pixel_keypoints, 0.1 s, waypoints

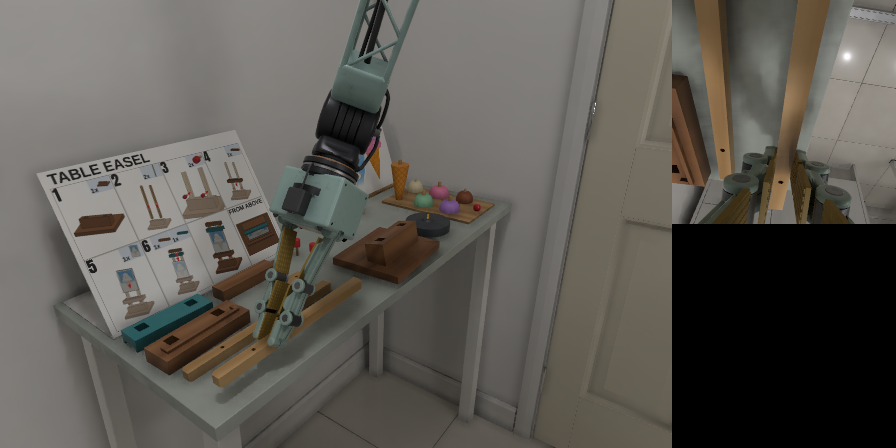R -94 156 724, -33 94 -10, 79 22 -57, 17. Camera 486, -2 -92 -39

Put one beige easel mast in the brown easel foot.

R465509488434619482443625495
